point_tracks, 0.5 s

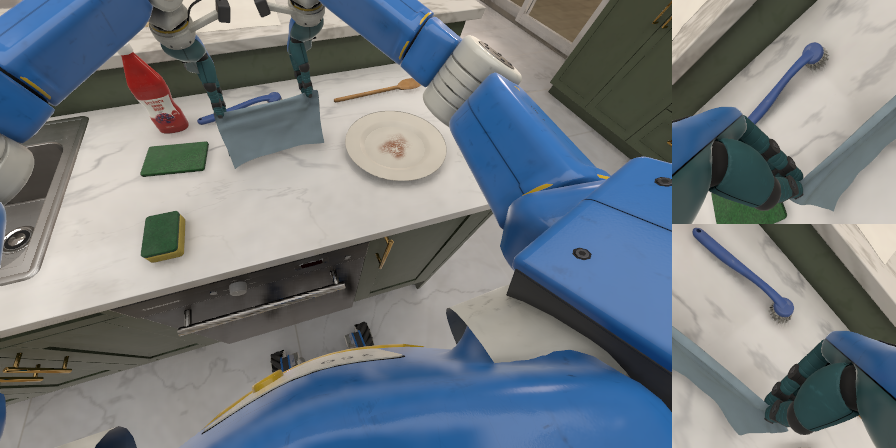R -66 -306 578, 15 80 58, -33 -52 79, 0, tips 14 39 125, 21 48 125, 5 48 125. L -249 -243 540, 15 80 58, 33 51 -79, 0, tips 14 -39 125, 21 -49 125, 8 -50 125. Base. Camera 471, 0 -51 -86
0: (293.3, 23.4, 0.508)
1: (307.0, 89.9, 0.570)
2: (305.0, 89.0, 0.586)
3: (0.014, 0.039, 0.125)
4: (0.021, 0.048, 0.125)
5: (0.005, 0.048, 0.125)
10: (191.7, 40.7, 0.470)
11: (218.3, 109.9, 0.532)
12: (218.7, 108.5, 0.548)
13: (0.014, -0.039, 0.125)
14: (0.021, -0.049, 0.125)
15: (0.008, -0.050, 0.125)
base: (0.000, 0.000, 0.000)

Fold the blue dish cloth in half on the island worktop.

0: (290.6, 10.6, 0.500)
1: (305.5, 79.4, 0.556)
2: (303.5, 79.4, 0.572)
3: (0.020, 0.076, 0.105)
4: (0.018, 0.023, 0.111)
5: (0.005, 0.036, 0.118)
10: (187.2, 27.3, 0.462)
11: (214.2, 99.2, 0.518)
12: (214.9, 98.6, 0.534)
13: (0.020, -0.077, 0.105)
14: (0.018, -0.025, 0.112)
15: (0.005, -0.039, 0.119)
